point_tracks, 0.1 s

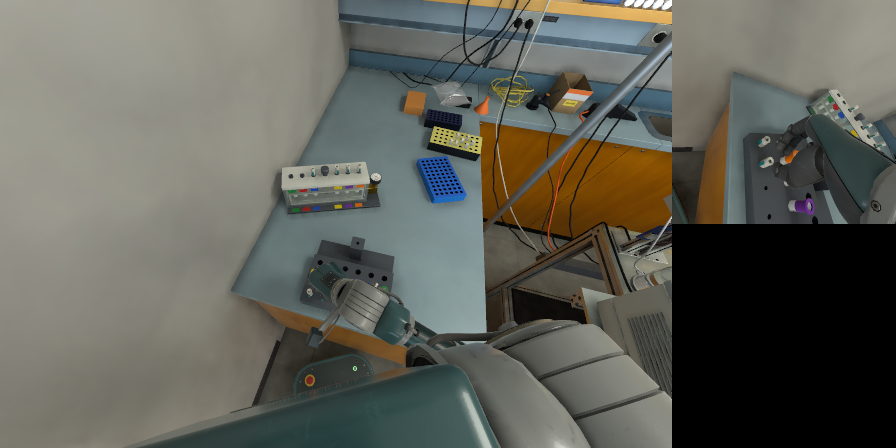R -34 177 640, -2 47 88, -66 -67 35, 16, tips 15 31 124, 24 62 125, 7 63 125, -10 40 66, -22 39 59. Base. Head -13 58. Camera 737, 0 -53 -85
0: (320.9, 277.6, 0.534)
1: (326.6, 295.5, 0.633)
2: (317.9, 284.9, 0.646)
3: (0.015, 0.031, 0.124)
4: (0.024, 0.062, 0.125)
5: (0.007, 0.063, 0.125)
6: (-0.010, 0.040, 0.066)
7: (-0.022, 0.039, 0.059)
base: (0.000, 0.000, 0.000)
head: (-0.221, 1.012)

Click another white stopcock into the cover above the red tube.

0: (320.4, 276.9, 0.535)
1: (326.3, 294.9, 0.634)
2: (317.5, 284.3, 0.647)
5: (0.007, 0.062, 0.125)
head: (-0.222, 1.012)
